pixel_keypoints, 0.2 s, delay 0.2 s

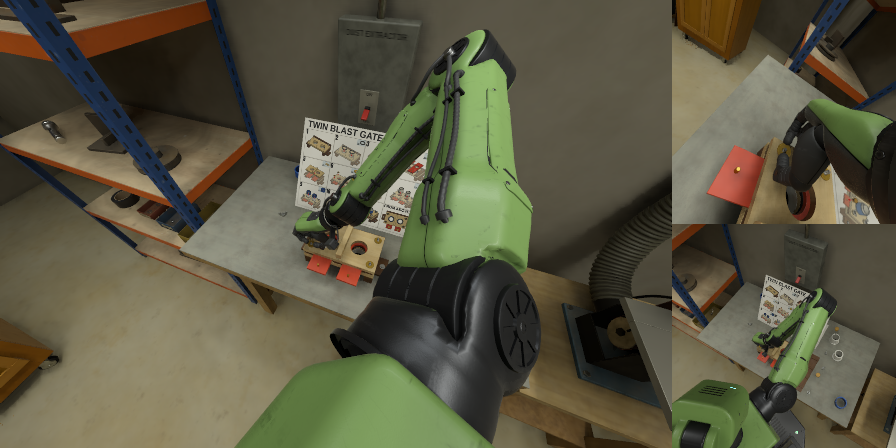R -70 59 655, 0 62 78, -89 -35 28, 7, tips 17 31 107, 19 61 107, 6 44 65, -11 42 58. Base. Head -49 52. Camera 623, 0 -62 -78

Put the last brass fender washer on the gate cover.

R471490506478532507473528503t500504497i501496499m500500500r500500500 B500500500
